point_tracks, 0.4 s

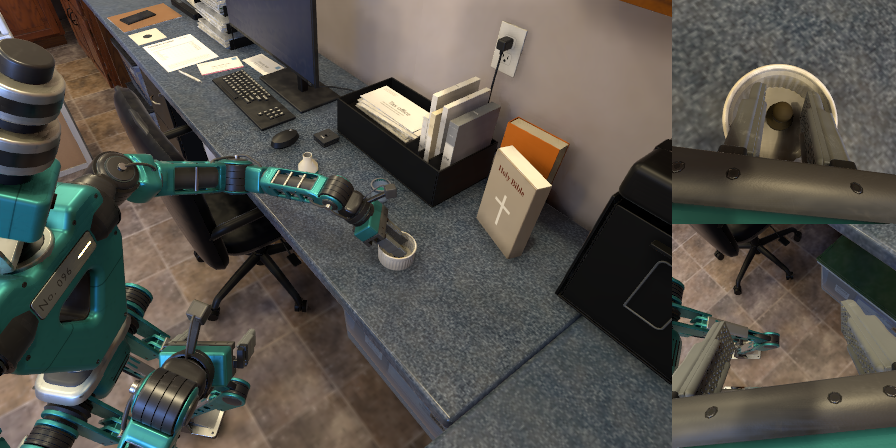R -193 191 740, 5 -9 99, 100 -1 -5, 94. L 151 51 1052, 72 57 40, -18 71 -68, 32. Camera 837, -1 -69 -72
0: (191.9, 368.6, 0.621)
1: (184.7, 338.1, 0.743)
2: (252.6, 338.4, 0.737)
10: (363.7, 215.2, 1.004)
11: (398.3, 252.9, 1.034)
12: (400.1, 236.5, 1.069)

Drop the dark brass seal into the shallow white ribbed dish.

10: (363.1, 209.8, 0.992)
11: (398.1, 248.1, 1.021)
12: (400.0, 231.7, 1.057)
